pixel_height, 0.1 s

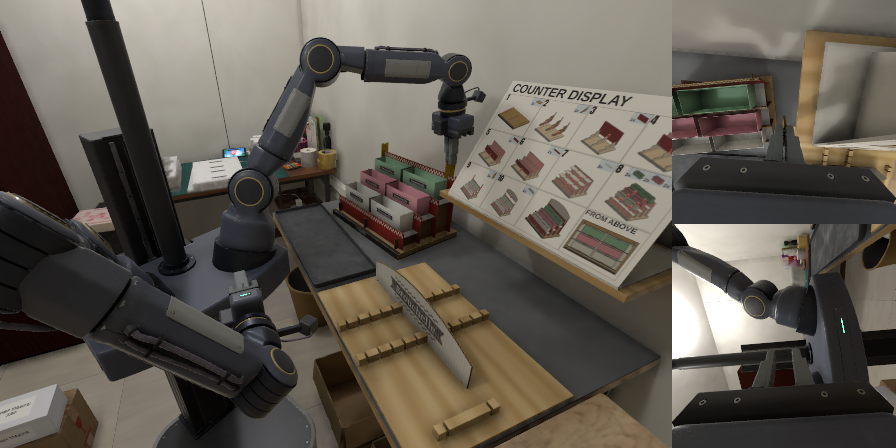R -190 394 509, -36 0 93, 0 100 0, 22. L 299 293 891, 11 99 4, 35 0 -94, 3. Base. Camera 585, -2 47 88, 100 4 0

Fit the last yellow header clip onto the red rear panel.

R241283191 L454153290502488497497 B500500500
